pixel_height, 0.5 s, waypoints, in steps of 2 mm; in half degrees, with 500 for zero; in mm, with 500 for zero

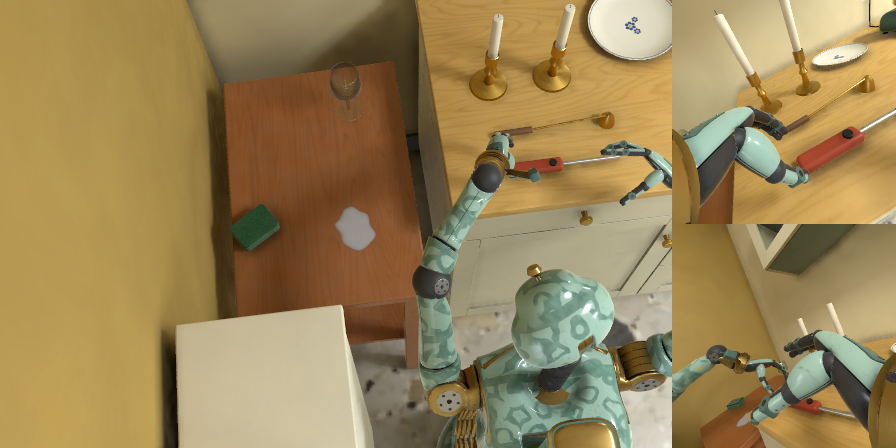R 404 1487 711, -96 17 -24, -29 -37 88, 81, tips 13 -10 103, 18 89 104, 3 90 105. L 224 1572 797, 39 92 9, 11 5 -99, 56, tips 13 -5 105, 18 -73 106, 4 -74 105. Camera 2499, -8 92 39, 100 8 0

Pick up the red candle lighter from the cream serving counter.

R615175506500500500500t500500500 L514160462500502500500t500500500i500500500m500500500
